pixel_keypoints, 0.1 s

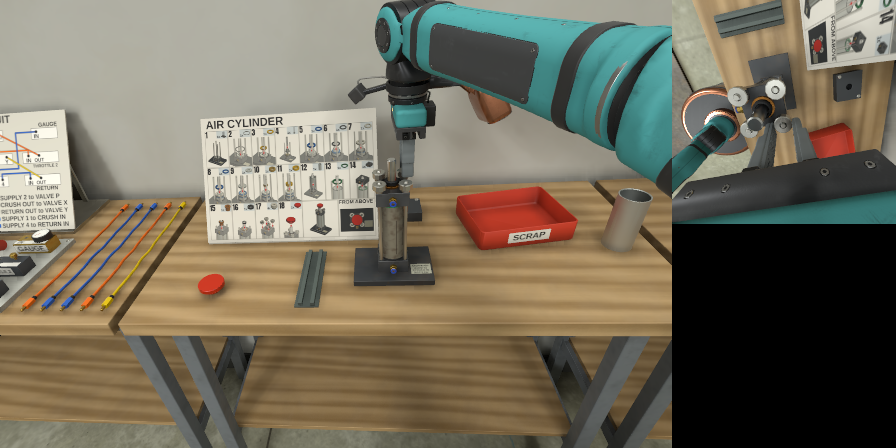R 129 -106 702, 9 83 56, 4 -56 83, 23. Base. Camera 539, -9 -83 -56

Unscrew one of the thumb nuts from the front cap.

R569314503575416509562407497 B500500500
